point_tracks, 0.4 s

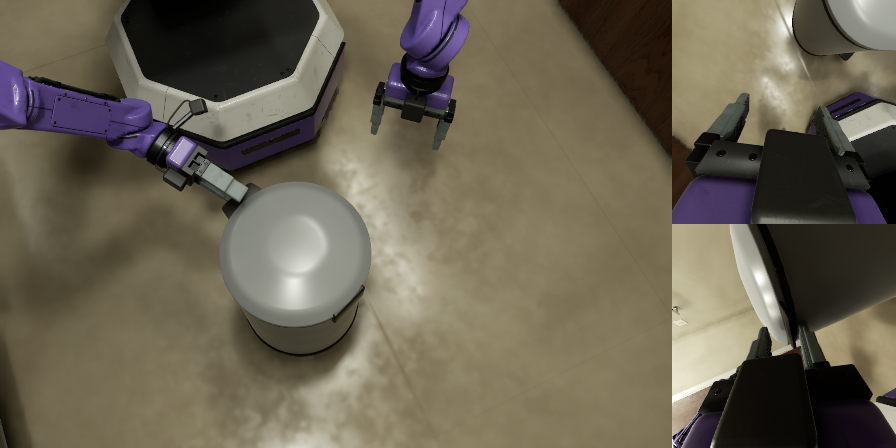R -167 -50 988, 82 55 15, -25 12 96, 41. L 117 -153 973, -7 50 86, -97 -25 6, 94. Camera 1278, 3 -35 -94
0: (174.0, 153.1, 0.969)
1: (237.3, 190.3, 0.958)
2: (234.0, 196.2, 1.017)
10: (420.1, 79.1, 0.869)
11: (372.5, 122.3, 0.976)
12: (439.4, 139.0, 0.969)

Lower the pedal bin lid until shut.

0: (166.7, 149.1, 0.972)
1: (229.7, 186.1, 0.961)
2: (226.9, 192.3, 1.020)
10: (420.1, 79.1, 0.869)
11: (372.4, 122.3, 0.976)
12: (439.3, 138.9, 0.969)
